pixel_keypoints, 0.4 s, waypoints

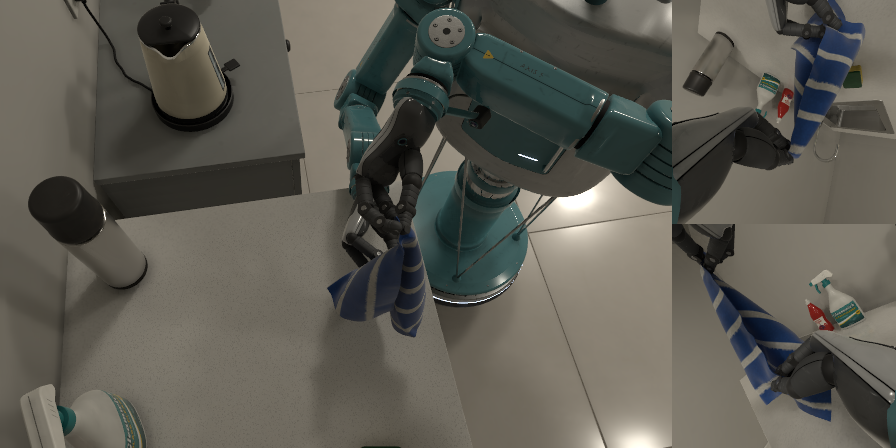R 90 70 754, 59 77 -25, -79 47 -40, 0, tips 15 40 125, 21 48 125, 4 47 125. L 72 1 549, 12 84 -53, 82 -39 -43, 0, tips 13 -47 124, 22 -51 126, 3 -51 125. Camera 1749, 3 -43 -90

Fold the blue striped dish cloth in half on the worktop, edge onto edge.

R498455480552543492543553491t506541476i496473484m502486491 L549369457589503497573513494t508463478i495529483m502514491
